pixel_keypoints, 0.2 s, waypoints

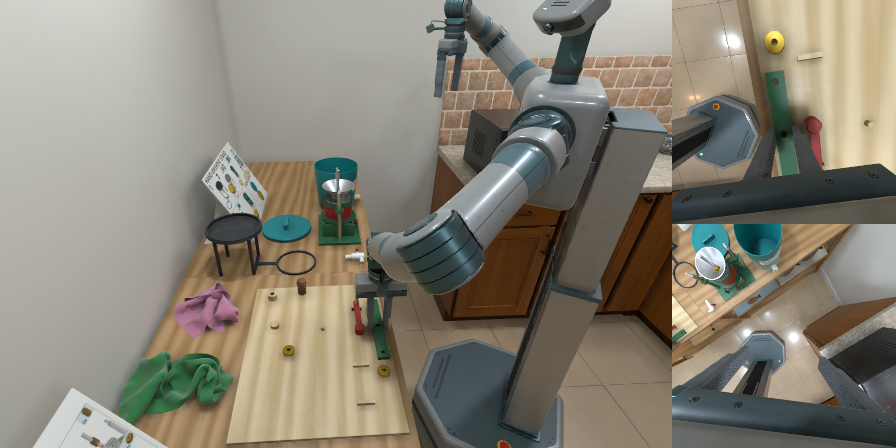R 394 -476 1303, 1 86 51, 63 -40 66, 128. L 115 276 1005, 1 86 51, -100 3 -4, 30. Base. Camera 771, -1 -86 -51

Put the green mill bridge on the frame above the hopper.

R614245500 L543596498536646498544646497 B500500500
